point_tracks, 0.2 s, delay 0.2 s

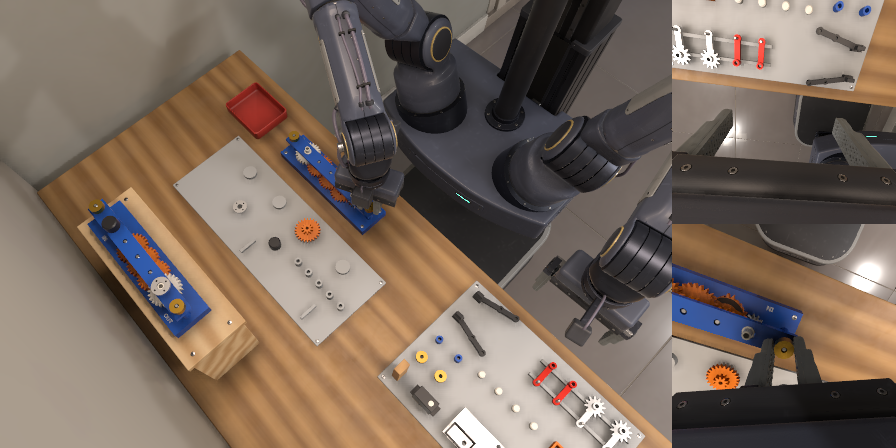R 63 -36 1021, 6 40 91, 92 33 -20, 21. L 360 130 823, 5 40 91, -70 -64 31, 110. Base. Camera 990, -4 -40 -91
0: (368.2, 172.7, 0.911)
1: (358.2, 200.4, 1.025)
2: (378.5, 207.3, 1.017)
10: (604.4, 285.4, 0.714)
11: (536.9, 280.2, 0.844)
12: (609.0, 339.0, 0.803)
base: (0.000, 0.000, 0.000)

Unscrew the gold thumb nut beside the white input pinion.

0: (368.5, 172.3, 0.910)
1: (354.3, 198.8, 1.025)
2: (382.0, 208.5, 1.014)
10: (604.5, 285.4, 0.714)
11: (537.0, 280.2, 0.844)
12: (609.1, 339.1, 0.803)
